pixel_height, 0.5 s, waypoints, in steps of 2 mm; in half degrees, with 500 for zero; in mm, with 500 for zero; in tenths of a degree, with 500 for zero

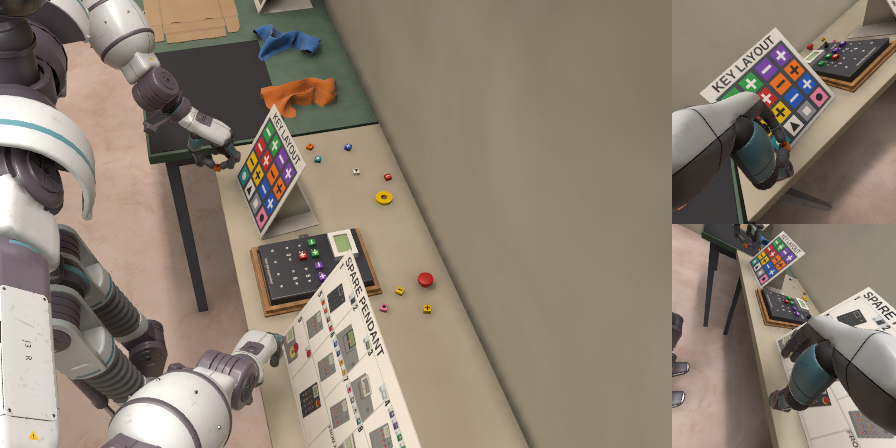R -136 1217 699, 2 100 6, 37 -6 93, 70, tips 21 13 153, 30 103 155, 6 104 155. L -278 1229 1306, 7 100 -2, -100 7 6, 4, tips 24 -40 133, 28 -72 136, 9 -56 79. Base. Camera 2094, 1 74 67, 100 -1 0

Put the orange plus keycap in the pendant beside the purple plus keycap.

R256376438t500500500i500500500m500500500 L239199440497521501497t501490496i501509496m500500500
